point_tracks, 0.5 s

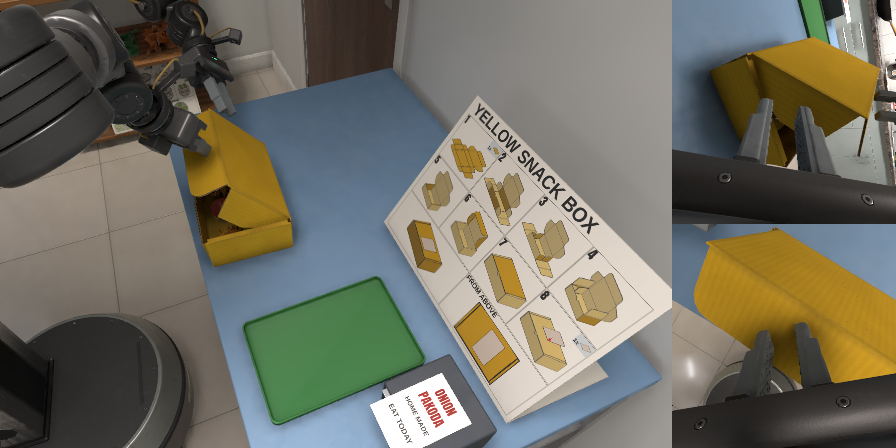R -239 -134 804, 22 21 95, 90 34 -28, 22. L -228 -239 970, 43 89 -15, -33 0 -95, 22. Base. Camera 1528, 0 -64 -77
0: (154.4, 114.9, 0.690)
1: (185.7, 141.5, 0.810)
2: (205.5, 148.7, 0.798)
10: (202.2, 58.7, 0.988)
11: (219.2, 104.8, 0.950)
12: (230.3, 109.6, 0.990)
base: (0.000, 0.000, 0.000)

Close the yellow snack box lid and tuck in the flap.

0: (149.1, 123.2, 0.695)
1: (181.4, 147.0, 0.816)
2: (200.9, 154.2, 0.804)
10: (242.8, 74.1, 1.048)
11: (244.1, 108.6, 0.974)
12: (257.5, 118.1, 1.007)
